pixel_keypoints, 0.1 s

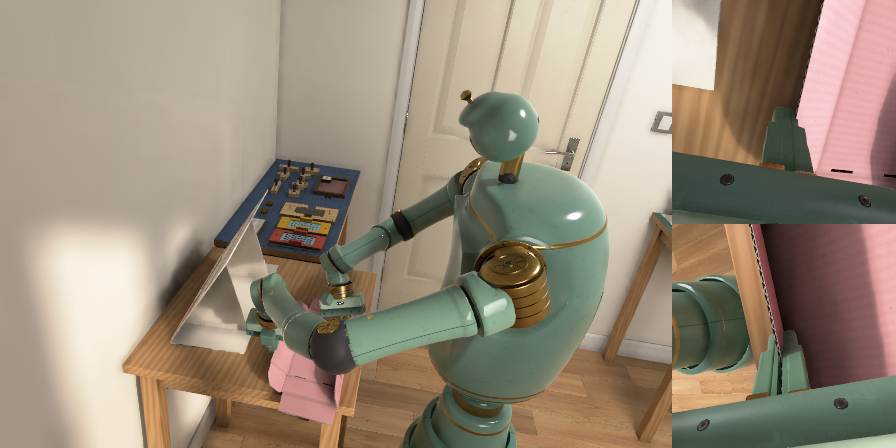R 30 305 1345, 13 99 5, -97 12 22, 1. L -154 305 1264, -5 74 67, 98 15 -9, 0. Base. Camera 910, 9 -88 -46

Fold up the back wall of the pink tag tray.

R509606499512674501507673500 L443637498449685498439681499
